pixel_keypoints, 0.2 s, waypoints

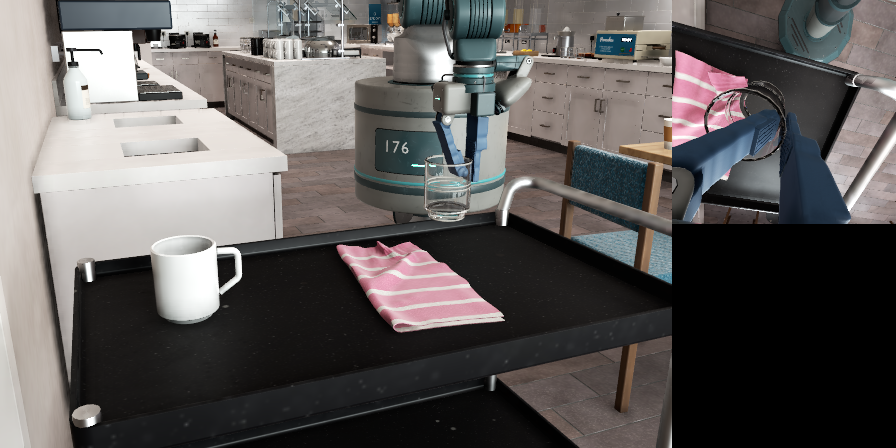R 218 -83 1058, 2 95 31, 95 -11 28, 7. Camera 1215, -1 -95 -30

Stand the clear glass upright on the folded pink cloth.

R615317463605432465617430463
